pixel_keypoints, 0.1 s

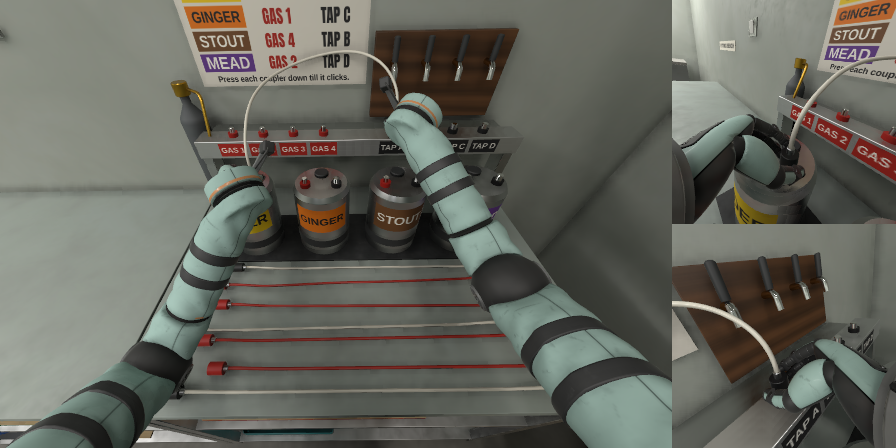R 140 -247 599, -40 -19 90, 88 -36 32, 21, tips 16 22 104, 19 55 106, 4 56 105. L -181 -104 540, 26 -15 95, 94 27 -21, 22, tips 16 -21 105, 21 -56 105, 3 -56 104. Base. Head 0 32. Camera 533, -1 -70 -71

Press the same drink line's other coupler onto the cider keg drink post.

R593330500546350496566343504t497492500i500509500m500508500 L377425500428432497405423503t498507500i498493500m501491501 B500500500
